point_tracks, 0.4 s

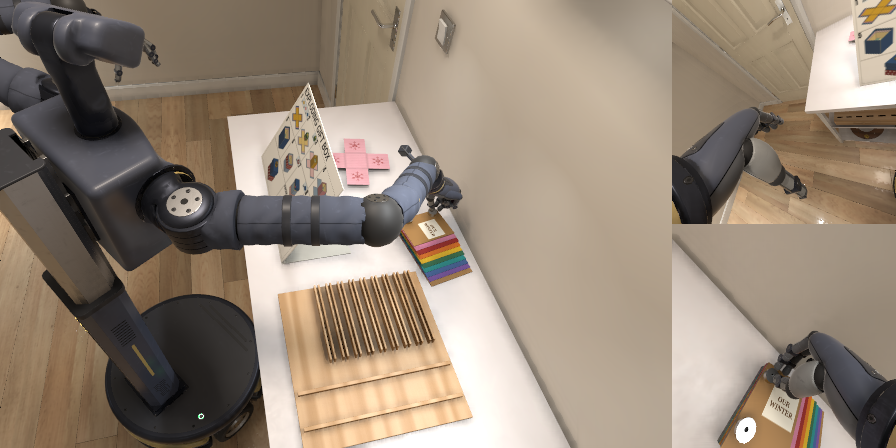R 280 -50 1250, -6 63 78, 88 -33 34, 5, tips 16 36 124, 24 57 126, 6 56 125, -10 41 66, -22 40 60. L -545 -423 1223, -6 63 78, -66 56 -50, 96, tips 15 12 123, 21 -106 124, 4 -106 125, -13 -107 122, -28 -104 102. Base. Camera 1002, 6 -63 -78
0: (445.9, 174.9, 1.157)
1: (431.3, 206.7, 1.246)
2: (438.5, 203.9, 1.254)
3: (0.016, 0.036, 0.124)
4: (0.024, 0.057, 0.126)
5: (0.006, 0.056, 0.125)
6: (-0.010, 0.041, 0.066)
7: (-0.022, 0.040, 0.060)
10: (122.8, 26.1, 1.129)
11: (117.1, 76.8, 1.193)
12: (154.6, 60.6, 1.252)
13: (0.015, 0.012, 0.123)
14: (0.021, -0.106, 0.124)
15: (0.004, -0.106, 0.125)
16: (-0.013, -0.107, 0.122)
17: (-0.028, -0.104, 0.102)
base: (0.000, 0.000, 0.000)

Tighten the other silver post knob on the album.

0: (445.5, 174.1, 1.155)
1: (431.4, 206.8, 1.242)
2: (437.7, 202.4, 1.254)
3: (0.015, 0.036, 0.125)
4: (0.024, 0.058, 0.125)
5: (0.006, 0.058, 0.125)
7: (-0.021, 0.040, 0.060)
10: (122.8, 26.4, 1.129)
11: (117.0, 77.1, 1.194)
12: (154.6, 60.8, 1.252)
